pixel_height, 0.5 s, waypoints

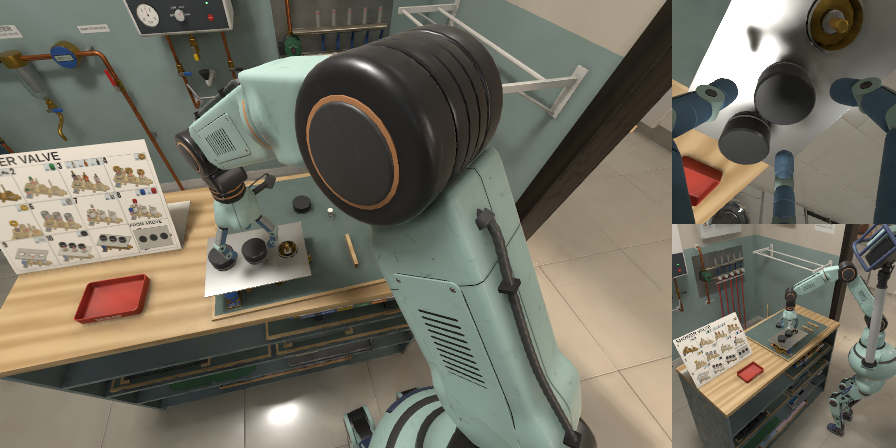R -195 515 362, 0 100 -1, 35 -1 -94, 78, tips 0 -47 146, 41 24 146, -40 24 147. Base. Head -17 52. Camera 669, 0 78 62, 100 0 0

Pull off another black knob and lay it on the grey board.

R254248113500500500501t500500500i501500500m500500500 B500500500
